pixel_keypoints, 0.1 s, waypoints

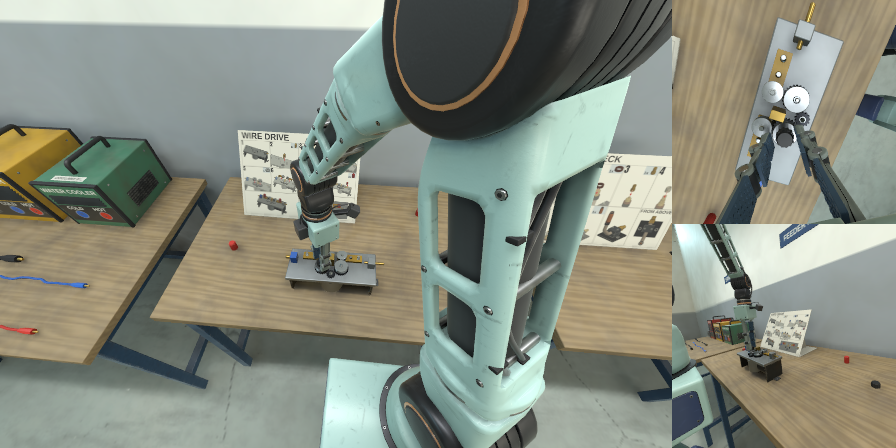R -40 91 654, 0 65 76, 47 67 -57, 32. Base. Camera 692, 0 -65 -76

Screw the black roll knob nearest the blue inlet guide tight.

R482507500477545486492554515 B500500500
